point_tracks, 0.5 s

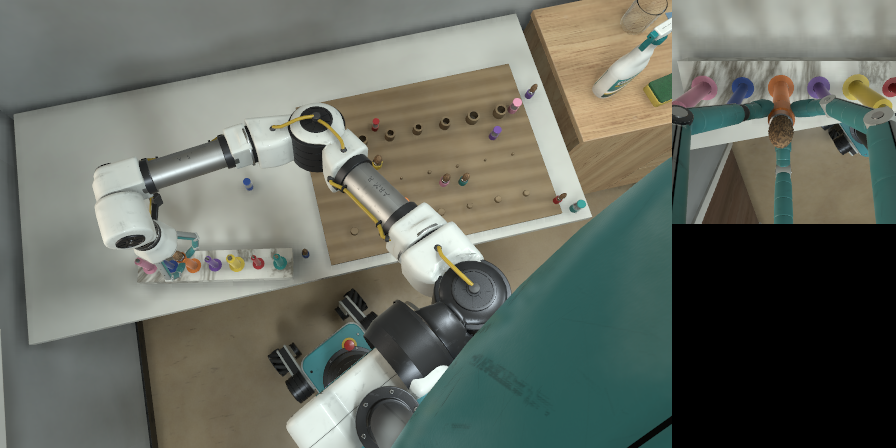R -341 76 1099, 3 27 96, 88 44 -15, 16, tips 0 -17 198, 12 6 198, -12 6 198. Base. Camera 1212, 0 -26 -97
0: (161.6, 245.0, 0.984)
1: (174.7, 253.7, 1.102)
2: (188.1, 261.0, 1.096)
3: (0.000, -0.017, 0.198)
4: (0.012, 0.006, 0.198)
5: (-0.012, 0.006, 0.198)
base: (0.000, 0.000, 0.000)

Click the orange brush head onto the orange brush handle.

0: (162.8, 246.2, 0.992)
1: (171.5, 252.3, 1.112)
2: (194.1, 264.6, 1.102)
3: (0.000, 0.014, 0.186)
4: (-0.025, -0.019, 0.176)
5: (0.027, -0.020, 0.174)
